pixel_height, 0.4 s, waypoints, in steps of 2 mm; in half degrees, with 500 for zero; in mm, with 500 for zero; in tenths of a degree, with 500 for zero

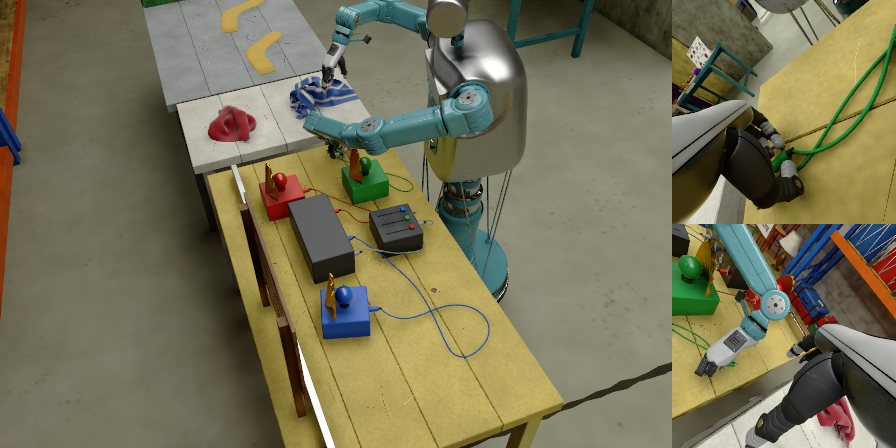R -68 1127 1813, 0 100 0, -67 0 -74, 71, tips 15 -12 123, 16 105 124, 6 44 74. L -58 1361 1700, -5 100 5, -73 0 -68, 10, tips 17 -30 106, 18 -65 107, 7 -43 74. Base. Camera 2159, -4 71 70, 100 6 0

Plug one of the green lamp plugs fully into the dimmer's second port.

R333082516500500500499t500500500i500500500m500500500 L339155397497500504502t500502501i500500500m500500500 B500500500
